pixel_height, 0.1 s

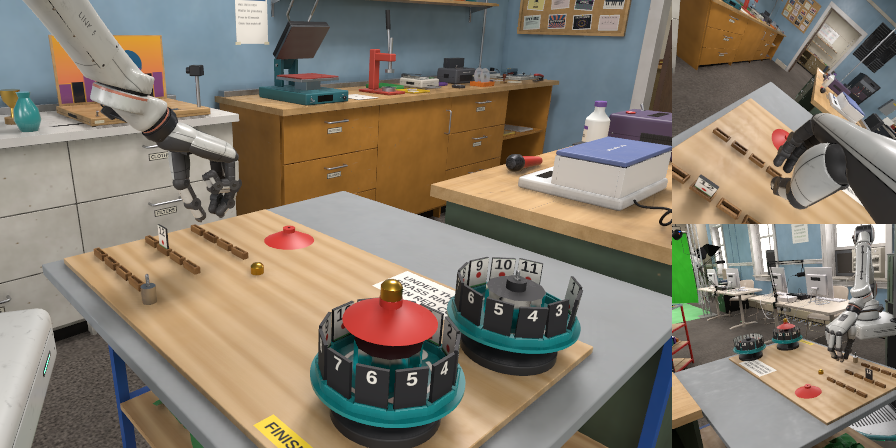R -247 345 1028, 6 100 6, 71 -9 70, 16, tips 21 48 177, 33 85 178, 9 85 178, -14 57 93, -31 56 84. Base. Camera 465, 1 34 94, 100 -2 0

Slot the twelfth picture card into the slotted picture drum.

R183208114500502501499t500500500i500499500m500500500r500500500l500500500 B500500500
